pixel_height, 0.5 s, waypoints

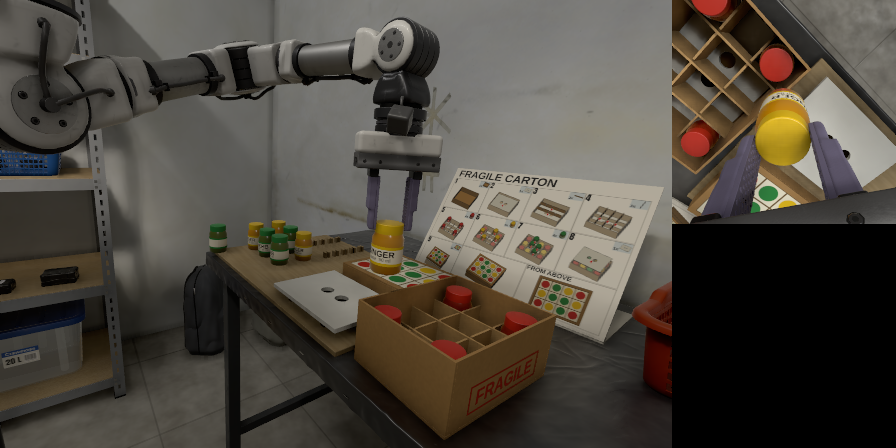R 82 98 473, -1 100 0, -100 -1 -6, 40. Base. Camera 302, 1 22 98, 100 -6 0

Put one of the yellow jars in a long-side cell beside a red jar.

R486251193500500499460
